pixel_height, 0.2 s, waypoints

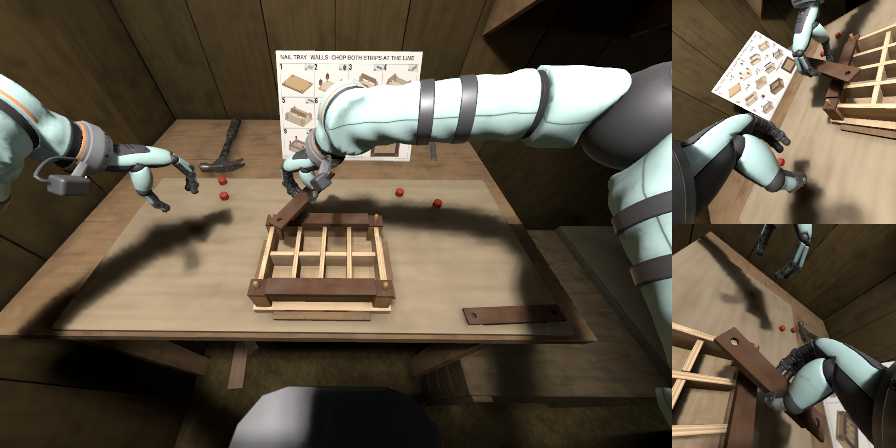R -67 322 339, 1 100 1, -85 0 53, 25, tips 12 18 105, 19 55 105, 3 56 105. L -275 281 293, 0 100 0, -51 0 -86, 40, tips 13 -13 105, 18 -66 106, 3 -65 105. Base. Head 1 42. Camera 463, 0 77 64, 100 0 0

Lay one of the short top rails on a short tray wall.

R290204141499481501485t502518495i499488496m500494498 L177195182t500500500 B500500500 E500500
